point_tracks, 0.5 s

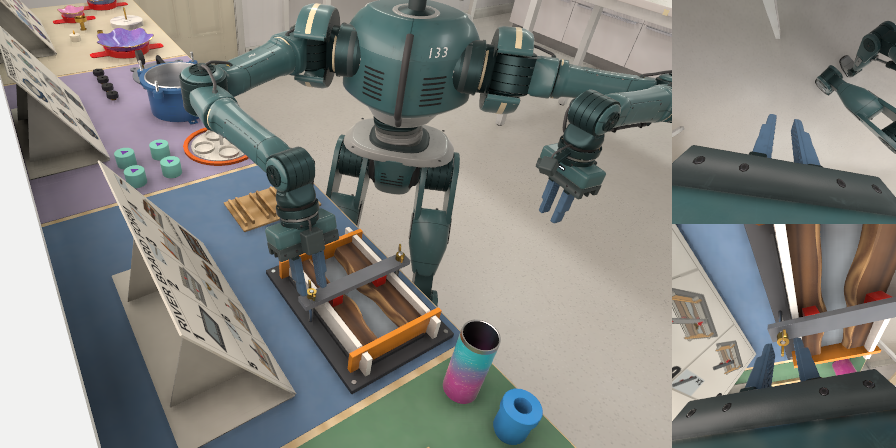R -43 104 838, 13 91 40, 84 -32 44, 28. L 417 -24 933, -5 76 64, -38 -61 70, 22. Base. Camera 733, 5 -76 -65
0: (299.1, 220.0, 0.790)
1: (298.3, 288.0, 0.828)
2: (322.1, 277.7, 0.849)
10: (573.4, 157.4, 0.856)
11: (543.2, 204.0, 0.948)
12: (558.4, 216.9, 0.918)
base: (0.000, 0.000, 0.000)

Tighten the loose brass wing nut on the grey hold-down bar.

0: (300.7, 230.9, 0.746)
1: (283.8, 291.1, 0.809)
2: (316.5, 277.1, 0.837)
10: (573.7, 157.5, 0.856)
11: (543.4, 204.0, 0.948)
12: (558.6, 217.0, 0.918)
